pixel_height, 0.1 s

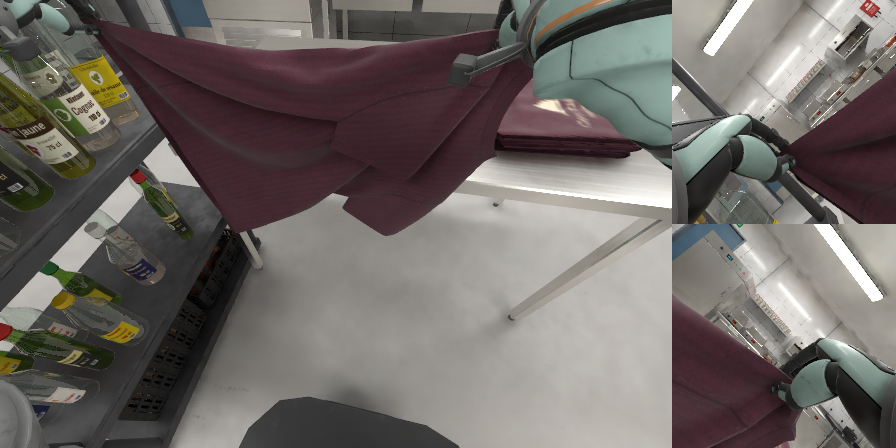R 199 151 387, 14 77 63, 16 -64 75, 0, tips 13 37 102, 17 48 105, 5 48 105. L -394 154 510, 13 77 63, -15 64 -75, 0, tips 14 -41 102, 18 -51 106, 2 -42 103. Base. Head 12 42. Camera 469, -3 81 59, 100 4 0

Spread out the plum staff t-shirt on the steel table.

R499041318500500500500t504526484i500479489m499489494 L093028316500500500500t504475484i498525488m502505497 B500500500
